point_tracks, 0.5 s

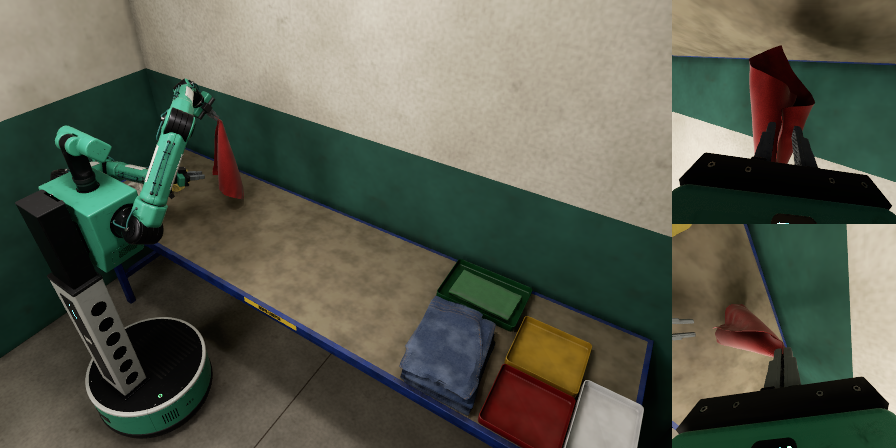R -547 -484 2107, 40 35 85, 54 -84 10, 2. L -652 -235 2238, 81 -14 56, -54 -54 65, 25. Base. Camera 1470, 0 -78 -63
0: (197.4, 101.1, 2.005)
1: (213.2, 118.3, 2.106)
2: (215.9, 114.4, 2.108)
10: (174.7, 176.2, 2.170)
11: (198.2, 172.0, 2.252)
12: (201.4, 176.3, 2.223)
base: (0.000, 0.000, 0.000)

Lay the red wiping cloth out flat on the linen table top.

0: (197.4, 101.1, 2.005)
1: (213.3, 118.1, 2.106)
2: (215.8, 114.5, 2.108)
10: (180.9, 173.1, 2.202)
11: (204.6, 170.1, 2.280)
12: (207.3, 174.4, 2.250)
